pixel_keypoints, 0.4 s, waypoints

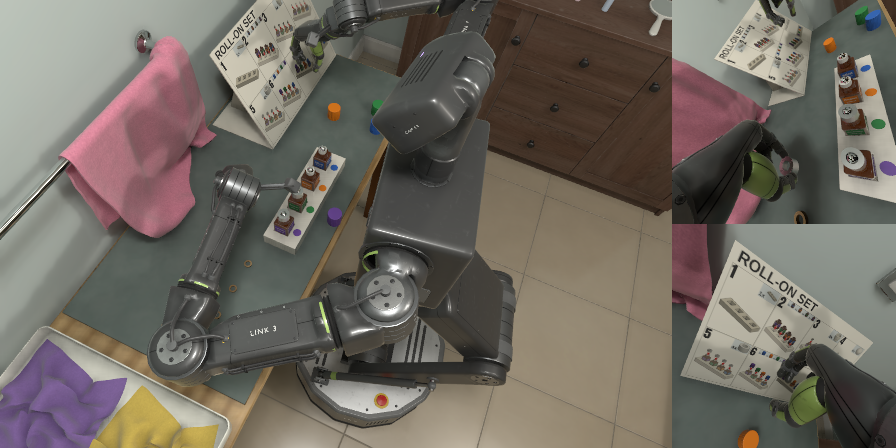R -71 -411 1210, -6 50 87, -77 -57 28, 33, tips 15 23 124, 23 71 125, 6 71 125, -10 41 66, -21 39 60. L -207 -54 1073, -14 50 85, 19 86 -48, 12, tips 15 -27 124, 15 -64 125, 7 -44 63, -10 -42 56, -22 -42 51. Base. Camera 1836, 6 -49 -87

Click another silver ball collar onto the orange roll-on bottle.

R472198500480267499463250501t500500500i500500500m500500501r500500500l500499500 L461361549458417547456406542t502483495i502516495m500500500r499500501l500500500 B500500500
